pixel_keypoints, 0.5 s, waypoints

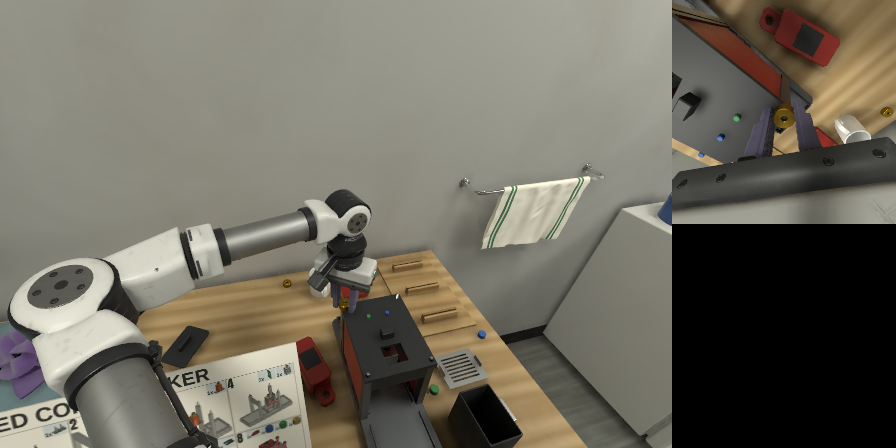R 18 166 627, 0 83 56, -93 -21 31, 24. Base. Camera 679, 0 -82 -57

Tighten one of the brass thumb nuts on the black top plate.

R509552501508622498508611503 B500500500
